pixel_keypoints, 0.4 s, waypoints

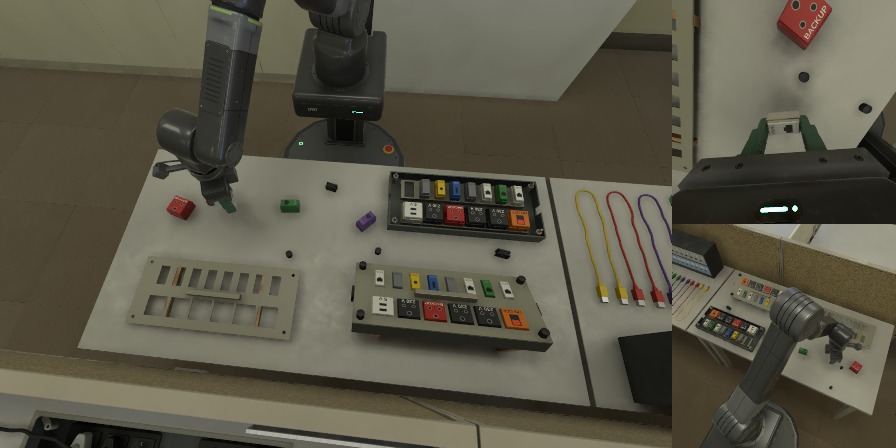R -254 -59 758, 2 42 91, -29 -87 41, 44. Base. Camera 1430, -2 -42 -91

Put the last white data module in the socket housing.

R390401450413460463403436454 B500500500
